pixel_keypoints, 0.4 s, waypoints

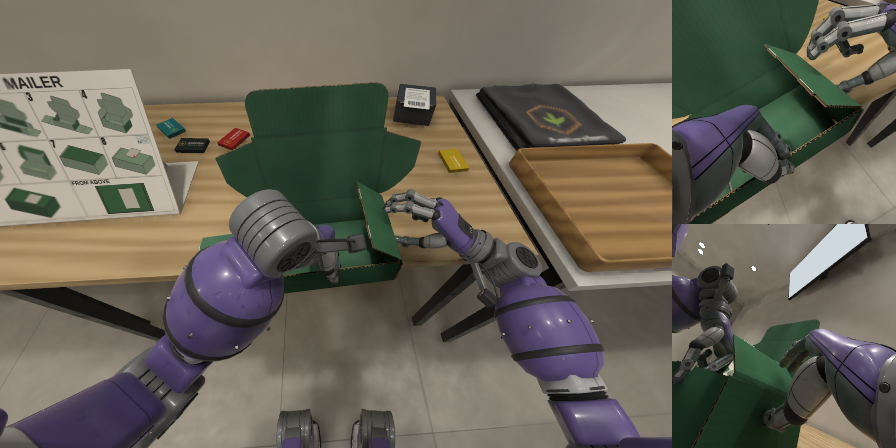R 113 -3 474, -87 -4 48, -28 -77 -58, 65, tips 16 5 124, 23 85 126, 6 85 125, -10 40 66. L -5 91 453, 23 77 60, -1 62 -78, 0, tips 15 -39 124, 23 -52 126, 5 -51 125, -10 -43 56. Base. Head 0 55. Camera 1260, 0 -57 -82

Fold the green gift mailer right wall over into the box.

R622492481558517489547484497t500506501i500500500m500500500r500500500 L480499506497581499498565508t502465481i496516494m500505498r500500500 B500500500 E501499
